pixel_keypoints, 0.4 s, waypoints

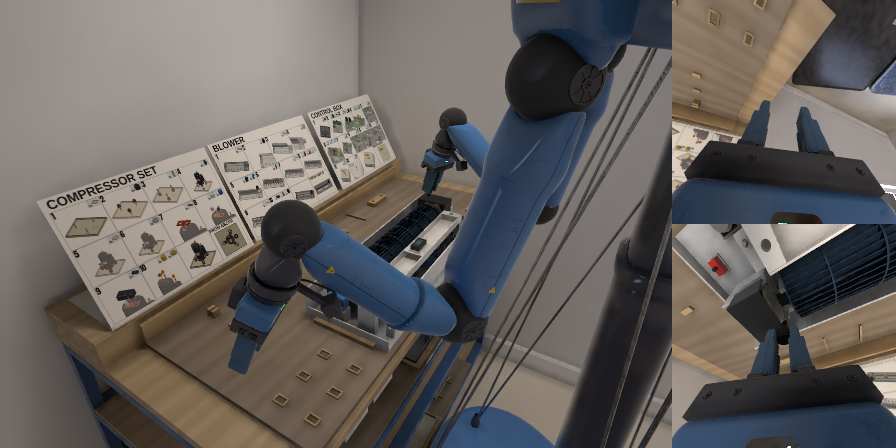R 292 -115 1299, -15 76 63, -78 30 -54, 18. L -133 190 620, -35 82 46, -23 40 -89, 39. Base. Camera 666, -2 -89 -46

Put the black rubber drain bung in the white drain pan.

R625405455614455454610458461 L432599500 B500500500
